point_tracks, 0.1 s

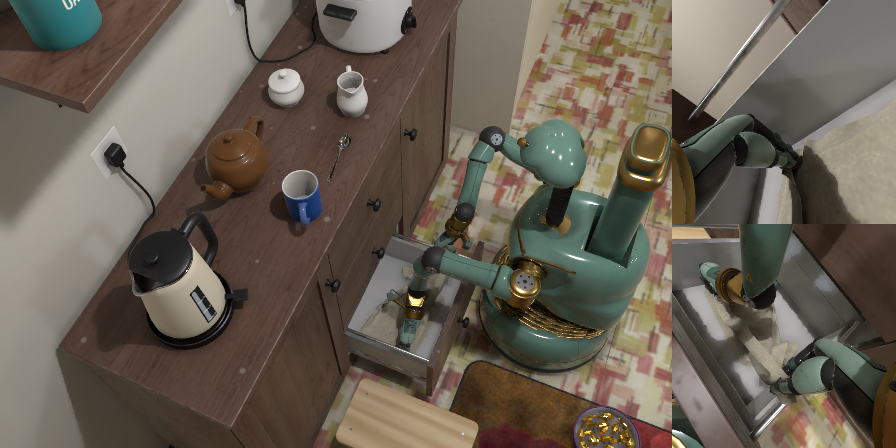R 345 102 2049, 44 64 63, -87 12 48, 0, tips 12 34 106, 17 41 105, 2 39 106. L 204 380 2059, -1 74 67, 18 -66 73, 0, tips 11 -36 105, 19 -39 104, 3 -42 107. Camera 2068, -10 -54 -84
0: (437.0, 231.7, 1.973)
1: (454.1, 257.1, 2.044)
2: (447.7, 257.7, 2.053)
3: (0.012, 0.034, 0.106)
4: (0.017, 0.041, 0.105)
5: (0.002, 0.039, 0.106)
10: (406.7, 324.2, 1.979)
11: (403.6, 347.5, 2.066)
12: (402.9, 352.8, 2.052)
13: (0.011, -0.036, 0.105)
14: (0.019, -0.039, 0.104)
15: (0.003, -0.042, 0.107)

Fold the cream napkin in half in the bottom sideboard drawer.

0: (437.4, 230.9, 1.973)
1: (454.9, 256.1, 2.043)
2: (448.5, 256.8, 2.053)
3: (0.014, 0.049, 0.101)
4: (0.016, 0.032, 0.101)
5: (0.004, 0.034, 0.104)
10: (408.3, 324.8, 1.977)
11: (404.2, 347.4, 2.066)
12: (402.8, 352.6, 2.052)
13: (0.014, -0.050, 0.101)
14: (0.017, -0.031, 0.102)
15: (0.004, -0.035, 0.104)
